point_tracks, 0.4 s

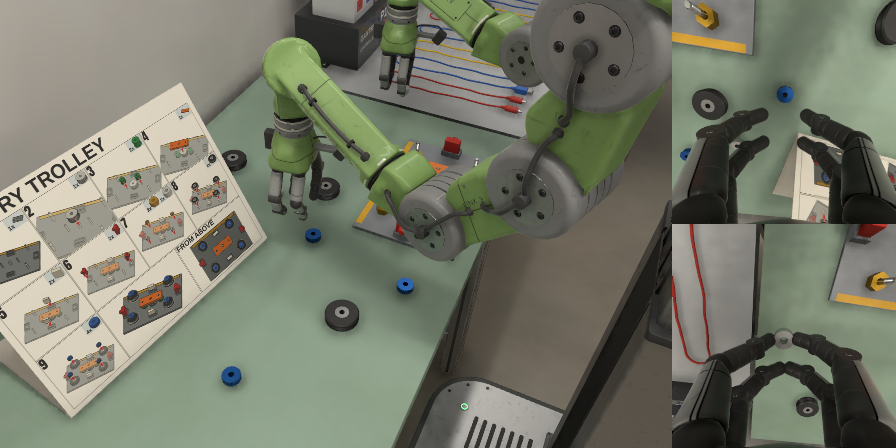R 126 -293 1314, -1 72 70, -27 67 -69, 16, tips 18 -16 146, 18 16 146, -18 6 143, -18 -6 143. L -64 -39 1053, 0 72 69, -32 66 -68, 34, tips 18 25 147, 18 -25 146, -18 -25 146, -18 24 146. Base. Camera 785, 0 -72 -69
0: (399.4, 31.1, 1.231)
1: (396.5, 79.8, 1.327)
2: (392.9, 88.6, 1.302)
3: (0.018, -0.016, 0.146)
4: (0.018, 0.016, 0.146)
5: (-0.018, 0.006, 0.143)
6: (-0.018, -0.006, 0.143)
10: (293.9, 142.2, 0.970)
11: (291.0, 210.1, 1.034)
12: (302.6, 189.9, 1.071)
13: (0.018, 0.025, 0.147)
14: (0.018, -0.025, 0.146)
15: (-0.018, -0.025, 0.146)
16: (-0.018, 0.024, 0.146)
base: (0.000, 0.000, 0.000)

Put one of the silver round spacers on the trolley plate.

0: (391.0, 55.9, 1.167)
1: (387.3, 107.1, 1.258)
2: (386.0, 112.9, 1.244)
3: (0.018, -0.005, 0.142)
4: (0.018, 0.002, 0.140)
5: (-0.018, 0.000, 0.140)
6: (-0.018, 0.001, 0.139)
10: (272.5, 124.7, 1.033)
11: (271.2, 189.8, 1.097)
12: (282.8, 171.3, 1.135)
